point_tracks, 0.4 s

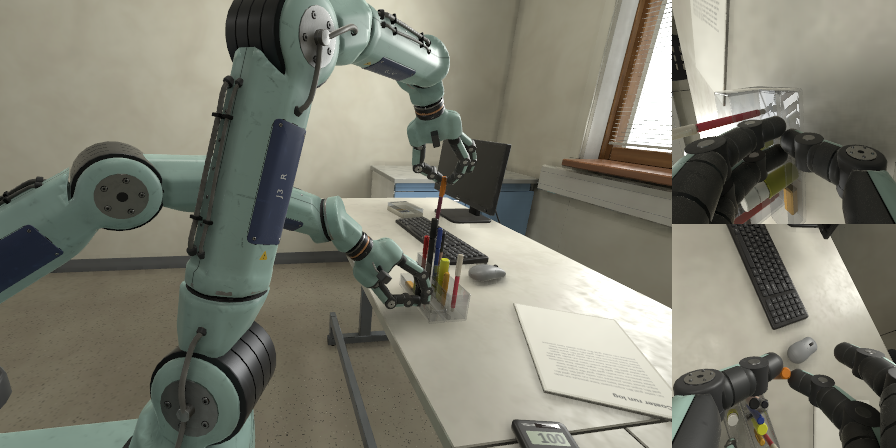R 259 -119 840, 36 64 68, 93 -17 -33, 27, tips 0 -12 176, 15 59 181, -15 15 177. L 182 163 780, 71 61 34, -68 73 10, 0, tips 0 8 176, 15 -7 178, -15 -7 178. Camera 426, 3 -95 -30
0: (434.0, 133.3, 0.758)
1: (432.3, 175.8, 0.848)
2: (452.3, 171.5, 0.832)
3: (0.000, -0.012, 0.176)
4: (0.015, 0.059, 0.181)
5: (-0.015, 0.015, 0.177)
10: (380.4, 264.8, 0.739)
11: (412.9, 298.6, 0.781)
12: (419.2, 292.3, 0.779)
13: (0.000, 0.008, 0.176)
14: (0.015, -0.007, 0.178)
15: (-0.015, -0.007, 0.178)

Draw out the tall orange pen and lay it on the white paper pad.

0: (440.2, 136.5, 0.753)
1: (443.5, 178.4, 0.837)
2: (456.9, 174.6, 0.827)
3: (0.000, -0.009, 0.174)
5: (-0.015, 0.010, 0.176)
10: (380.5, 266.1, 0.740)
11: (412.8, 300.0, 0.782)
12: (419.1, 293.8, 0.780)
